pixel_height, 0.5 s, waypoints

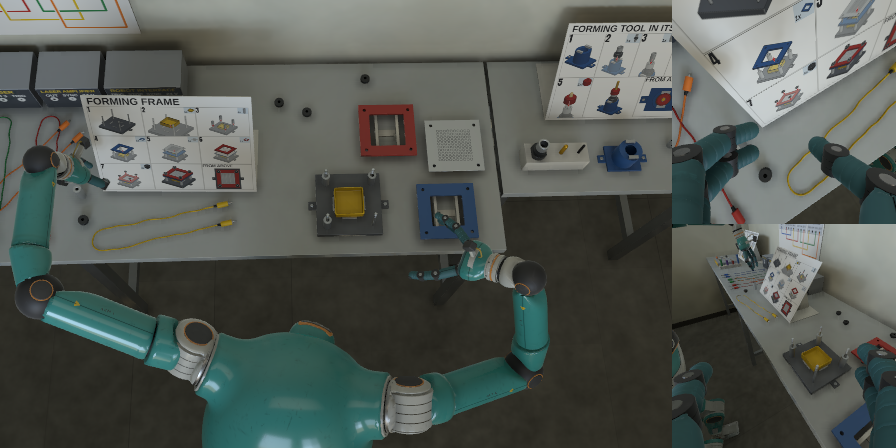R 270 1464 455, -79 45 42, 45 -4 89, 126, tips 0 -75 146, 12 74 147, -12 74 147. L -536 1602 674, 19 94 27, 83 -1 -55, 44, tips 0 31 145, 12 -30 146, -12 -30 146. Base. Camera 1784, 4 94 33, 100 -4 0

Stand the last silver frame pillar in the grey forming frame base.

R428246320 L074187067502497499501t500499500i500500500m500500500 B500500500
